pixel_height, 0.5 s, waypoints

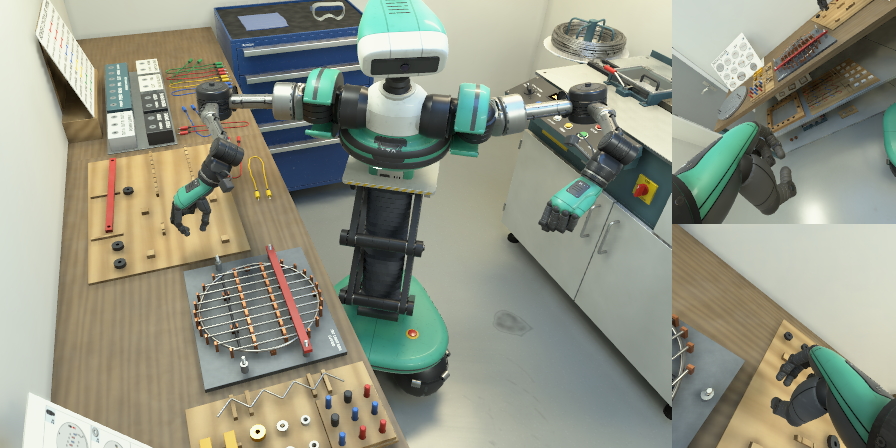R -343 879 1073, 0 100 -1, -95 -1 -30, 23, tips 15 27 124, 23 66 125, 6 66 125, -10 40 66, -21 39 59. L 516 802 987, -1 100 -1, 86 1 50, 5, tips 18 -32 106, 18 -61 108, 6 -44 74, -10 -41 66, -22 -39 59. Base. Camera 965, 1 63 78, 100 -1 0

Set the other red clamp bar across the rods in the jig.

R141198084500501500499t500500500i501500500m500500500r501500500l500500500 L553229163500500500501t500501500i500501500m500500500r500500500l500500499 B500500500
